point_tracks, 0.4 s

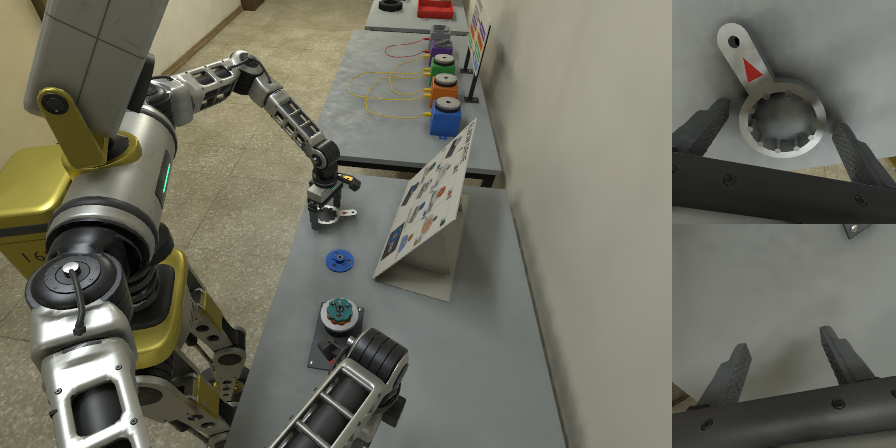R 51 314 613, 0 71 70, 50 -61 62, 70. L -28 -28 1122, 0 71 70, -54 59 -60, 104. Base. Camera 786, 0 -71 -70
0: (371.9, 389.3, 0.528)
1: (353.9, 447.6, 0.585)
2: (379.1, 394.9, 0.641)
10: (324.4, 180.8, 1.038)
11: (313.1, 225.9, 1.085)
12: (336.7, 201.5, 1.159)
base: (0.000, 0.000, 0.000)

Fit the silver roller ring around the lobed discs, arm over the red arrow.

0: (371.9, 389.4, 0.528)
1: (353.8, 447.7, 0.585)
2: (379.1, 395.0, 0.641)
10: (324.5, 181.1, 1.039)
11: (317.2, 222.0, 1.098)
12: (333.2, 205.4, 1.148)
